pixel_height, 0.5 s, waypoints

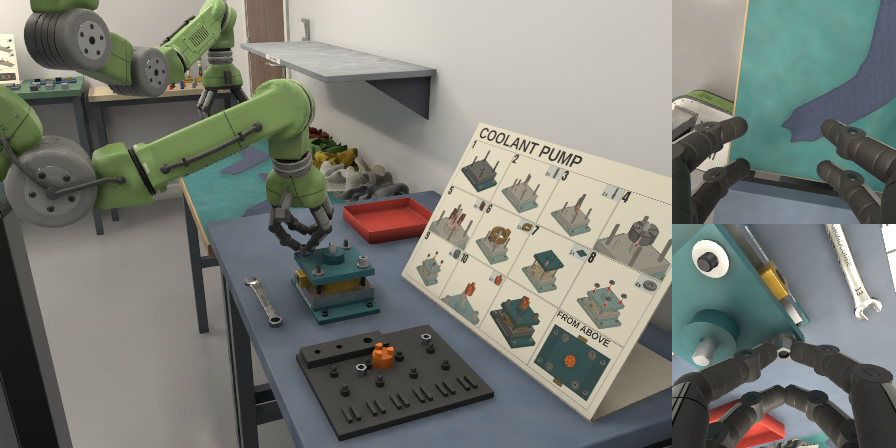R -56 386 887, 7 93 37, -98 0 19, 8, tips 19 -12 146, 18 12 146, -18 6 144, -18 -6 143. L -281 311 1434, 0 100 0, 86 0 51, 55, tips 19 35 146, 18 -36 146, -18 -35 147, -18 35 146. Base. Camera 481, 0 38 93, 100 1 0

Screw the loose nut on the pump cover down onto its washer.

R311239095500630500492t500510496i500482492m500490495r500510496 L225123170t500500500i500499500m500500500r500500500 B500500500
